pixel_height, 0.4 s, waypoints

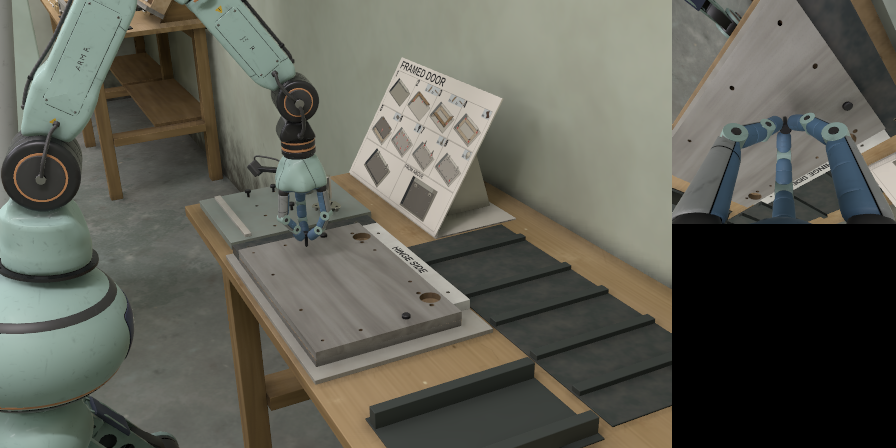R -90 625 1354, 0 100 0, 78 0 62, 9, tips 0 -10 147, 12 7 146, -11 6 146. Base. Camera 699, -2 41 91, 100 5 0

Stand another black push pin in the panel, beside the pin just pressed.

R333267073499500500491t500507496i490495494m509495494 B500500500
